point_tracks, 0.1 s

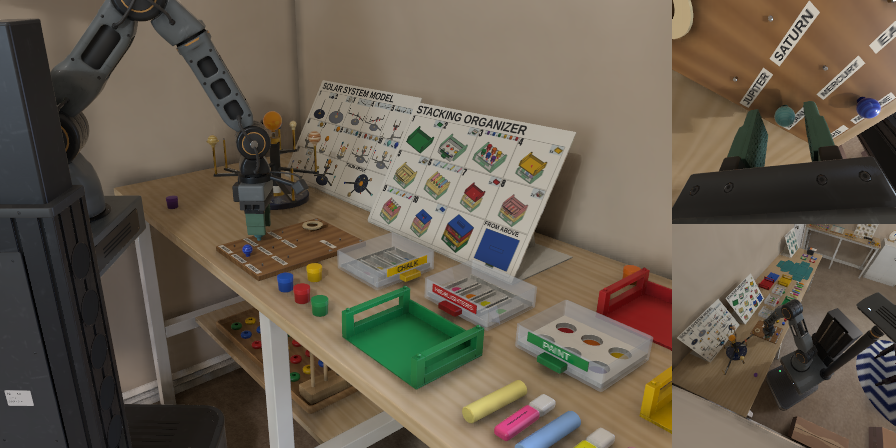R -166 2 1306, 2 93 37, -10 37 -92, 41. Base. Camera 1285, -2 -93 -37
0: (254.0, 170.6, 1.261)
1: (261.1, 218.8, 1.334)
2: (255.0, 229.2, 1.278)
base: (0.000, 0.000, 0.000)

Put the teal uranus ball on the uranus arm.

0: (254.0, 171.1, 1.262)
1: (261.1, 219.3, 1.334)
2: (255.0, 229.7, 1.278)
